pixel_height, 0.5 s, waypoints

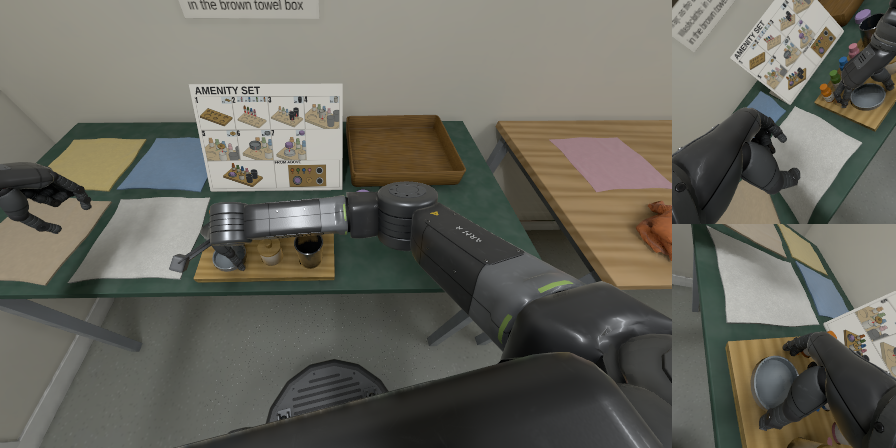R -269 556 327, 0 100 0, -75 0 67, 96, tips 15 -11 123, 24 104 125, 6 105 125, -10 40 66, -21 39 60. L -494 371 298, 0 100 0, -38 0 -92, 27, tips 15 -18 124, 16 -76 125, 6 -43 74, -10 -40 66, -21 -39 60. Base. Head -12 52. Camera 594, 1 80 60, 100 -1 0

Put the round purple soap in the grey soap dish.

R222245069t500500500i500499500m500501500r500500500l500500500 L068214223500500500499t500500500m500500500r500500500l500500500 B500500500
